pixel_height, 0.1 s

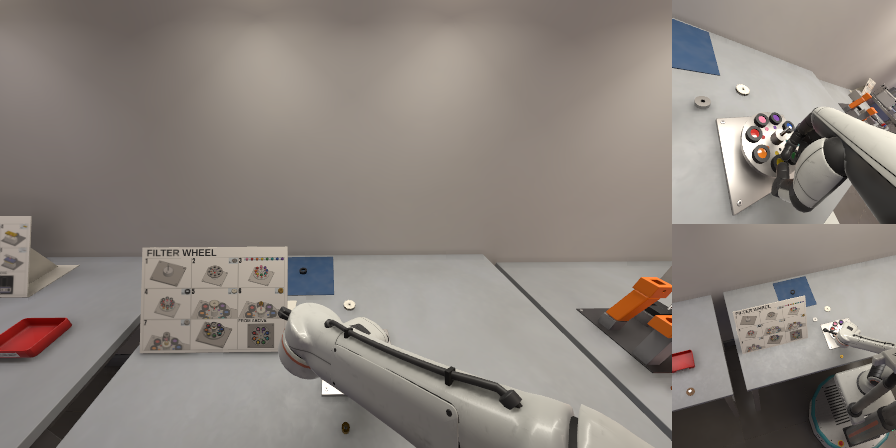R 49 569 326, 1 100 0, 74 0 68, 0, tips 24 51 155, 26 78 156, 9 61 105, -14 57 94, -30 55 85. Base. Camera 629, 0 47 88, 100 0 0

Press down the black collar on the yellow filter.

R355368049500500500500t500504500i501496501m500500500r500500500l500500500 B500500500
